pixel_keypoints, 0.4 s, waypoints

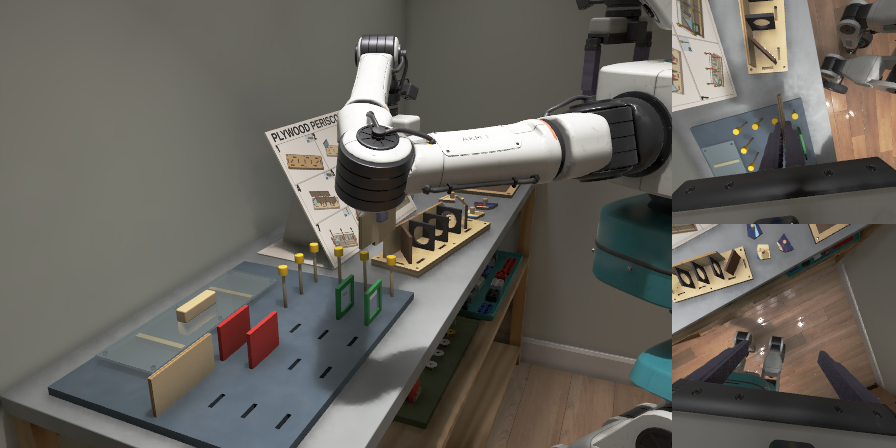R 557 -243 1204, 2 94 34, 88 -18 45, 128. L 71 -18 1008, 2 94 33, 84 16 -52, 5. Base. Camera 483, -2 -94 -34

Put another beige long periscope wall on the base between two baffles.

R780227500747325500796315500 L587356613590451611581449608 B500500500
